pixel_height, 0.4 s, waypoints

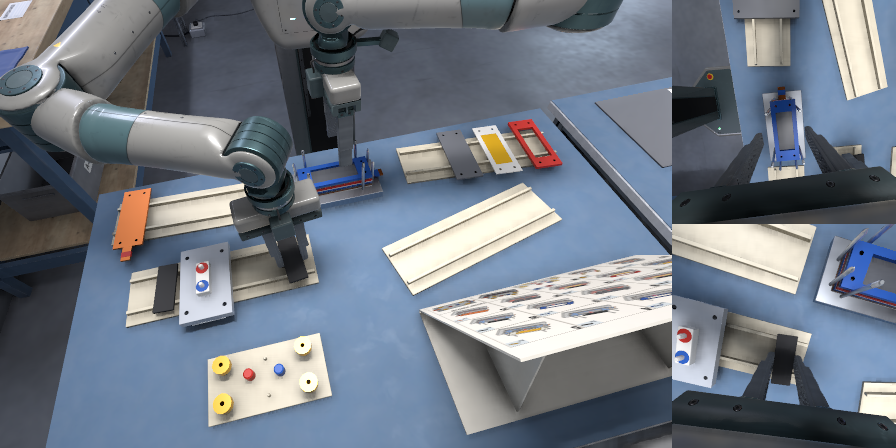R -113 569 325, 0 100 0, 94 0 33, 35. L -19 476 516, 0 100 -1, 27 -1 -96, 76. Base. Camera 603, -4 82 57, 100 5 0

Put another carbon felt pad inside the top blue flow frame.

R289221112500483501494 L389133128501454501499 B500500500
